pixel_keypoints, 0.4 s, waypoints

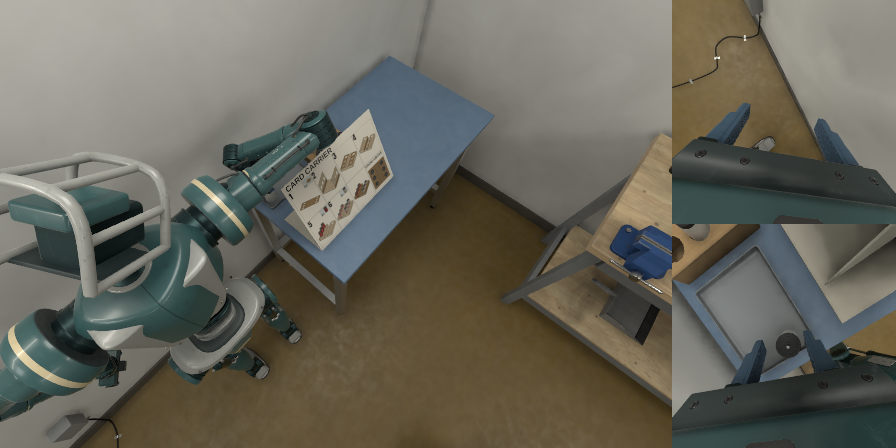R -249 -150 1206, 31 27 91, 46 80 -39, 53. L -798 525 1213, -33 40 86, -14 -92 38, 90. Base. Camera 1975, -2 -43 -90

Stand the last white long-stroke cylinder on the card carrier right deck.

R412419501426429501434451500 L272713499283689499280738500 B499500500
